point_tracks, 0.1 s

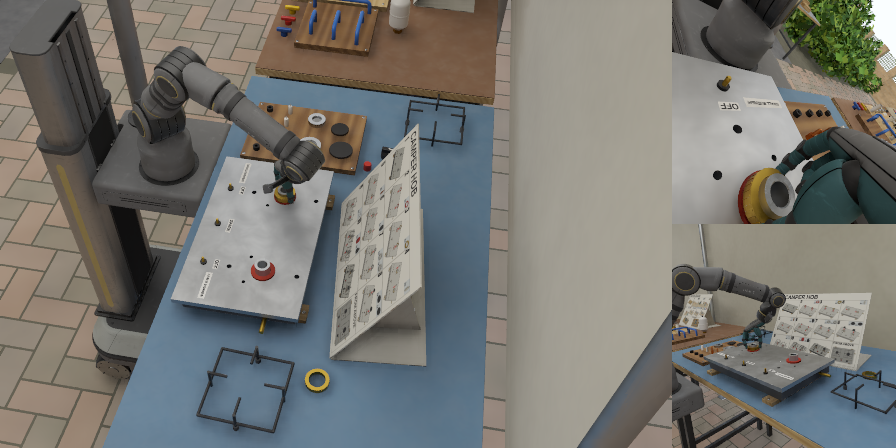R -115 -74 1602, -3 66 75, -34 -72 61, 26, tips 8 12 105, 17 66 106, 5 37 60. Base. Camera 1229, 3 -65 -76
0: (282.6, 151.2, 1.511)
1: (287.0, 197.2, 1.588)
2: (280.9, 183.1, 1.616)
3: (0.008, 0.012, 0.105)
4: (0.017, 0.066, 0.106)
5: (0.005, 0.037, 0.060)
base: (0.000, 0.000, 0.000)

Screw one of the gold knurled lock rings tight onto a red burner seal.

0: (282.5, 151.1, 1.511)
1: (286.0, 194.9, 1.592)
2: (281.8, 185.2, 1.611)
3: (0.017, 0.023, 0.104)
4: (0.013, 0.056, 0.105)
